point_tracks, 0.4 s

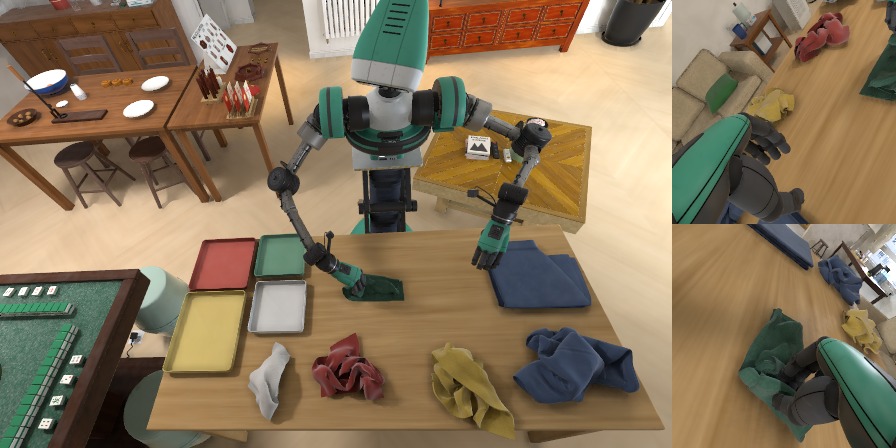R 68 218 1195, 18 62 76, 95 9 -30, 3, tips 14 40 124, 20 59 125, 4 58 125, -13 53 121, -28 56 109. L 454 101 1028, 9 61 79, 50 -71 49, 44, tips 15 -17 124, 21 -76 125, 4 -77 125, -12 -76 122, -28 -79 109. Base. Camera 1108, -9 -61 -79
0: (348.8, 265.1, 1.104)
1: (350.5, 281.7, 1.199)
2: (356.6, 282.6, 1.192)
3: (0.014, 0.040, 0.124)
4: (0.020, 0.059, 0.125)
5: (0.004, 0.058, 0.125)
6: (-0.013, 0.053, 0.121)
7: (-0.028, 0.056, 0.109)
10: (489.1, 232.7, 0.934)
11: (481.2, 247.5, 1.044)
12: (475.4, 262.8, 1.012)
13: (0.015, -0.017, 0.124)
14: (0.021, -0.076, 0.125)
15: (0.004, -0.077, 0.125)
16: (-0.012, -0.076, 0.122)
17: (-0.028, -0.079, 0.109)
base: (0.000, 0.000, 0.000)

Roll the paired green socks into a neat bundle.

0: (359.2, 262.5, 1.077)
1: (355.1, 278.7, 1.174)
2: (360.5, 279.6, 1.171)
3: (0.017, 0.062, 0.115)
4: (0.020, 0.048, 0.121)
5: (0.004, 0.052, 0.123)
6: (-0.013, 0.054, 0.121)
10: (489.2, 232.9, 0.934)
11: (481.3, 247.6, 1.044)
12: (475.5, 262.9, 1.012)
